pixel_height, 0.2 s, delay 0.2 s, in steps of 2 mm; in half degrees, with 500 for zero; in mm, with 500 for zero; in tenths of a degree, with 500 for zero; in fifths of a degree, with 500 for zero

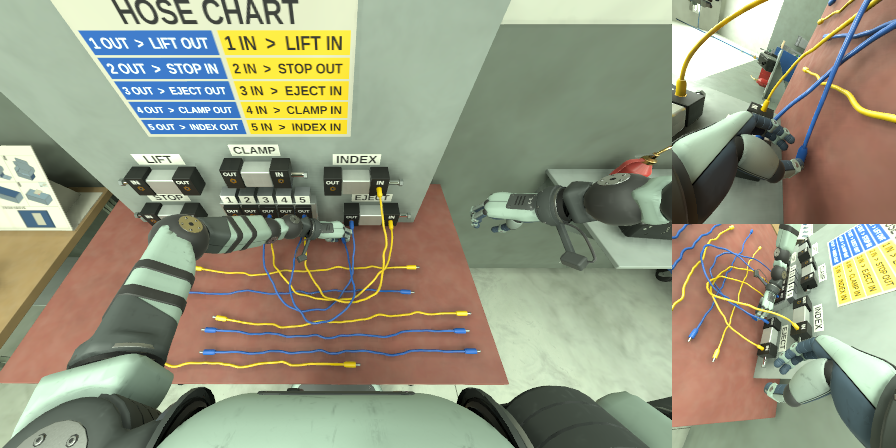R 321 420 297, 14 96 23, -86 0 51, 22, tips 12 22 104, 20 56 105, 5 57 106, -8 34 55. L 17 691 432, 31 91 27, -94 33 -6, 22, tips 12 -22 104, 20 -56 106, 5 -57 105, -8 -34 55. Base. Head 0 54. Camera 1546, 0 81 58, 100 0 0

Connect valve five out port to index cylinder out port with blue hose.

R486224563500500500499t500500500i500500500r500500500 L343239421t500500500i500500500m500500500r500500500 B500500500
